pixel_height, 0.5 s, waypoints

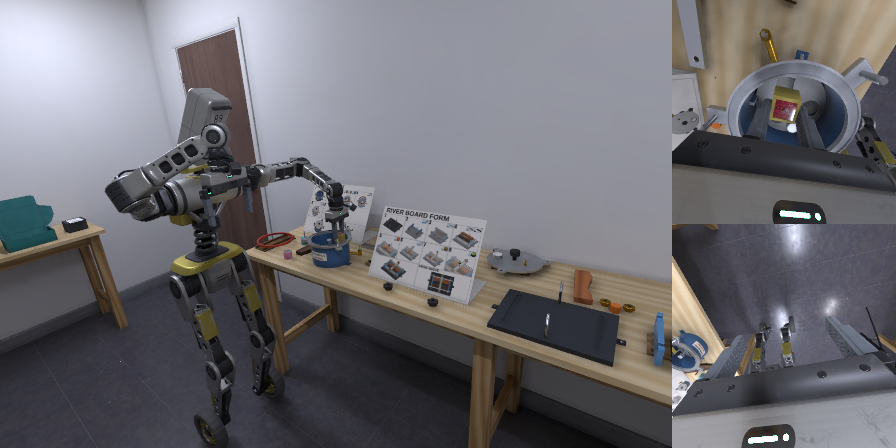R -304 262 898, 0 100 0, -61 0 -79, 110. L -36 571 1497, 0 100 0, -65 0 -76, 34. Base. Camera 699, -3 33 94, 100 9 0

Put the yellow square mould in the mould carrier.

R230214437 L339244075500500500490
